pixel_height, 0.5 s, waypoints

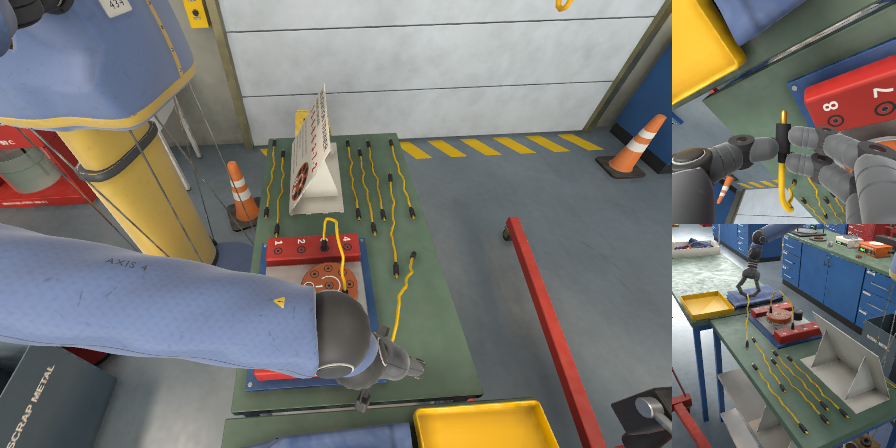R 98 666 230, 29 90 33, -88 13 45, 8, tips 0 -17 159, 15 13 160, -15 13 160. Base. Camera 808, -1 75 66, 100 1 0

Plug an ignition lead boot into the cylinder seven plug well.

R345349164541520475492t500518488i500484491m500486492 B500500500
